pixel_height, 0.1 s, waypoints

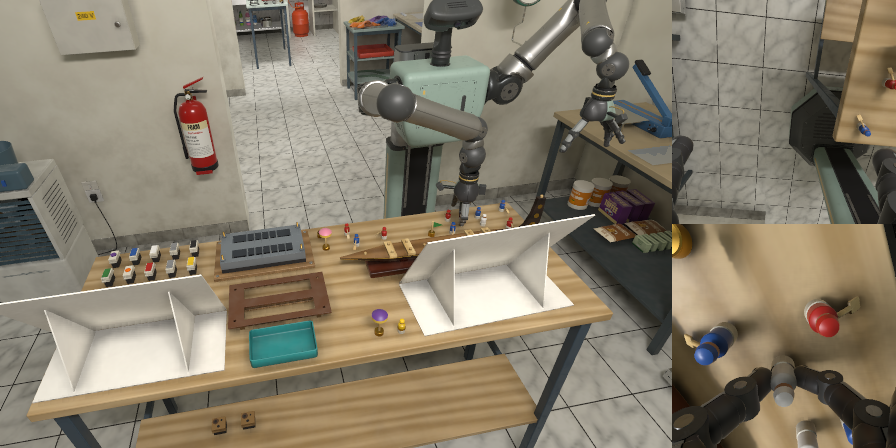R 392 819 1159, 0 100 0, 17 0 99, 12, tips 0 -16 144, 23 88 141, 0 13 147, -23 87 141. L 749 584 1201, 0 100 0, -98 0 -20, 126, tips 0 76 145, 23 -102 129, 0 -74 147, -23 -102 129. Base. Camera 850, -2 58 81, 100 3 0

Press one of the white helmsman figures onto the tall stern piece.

R461216038500498500488t500515493i500501499m500477489r500502499 L585144266500500500500t500500500i500499499r500499499 B500500500
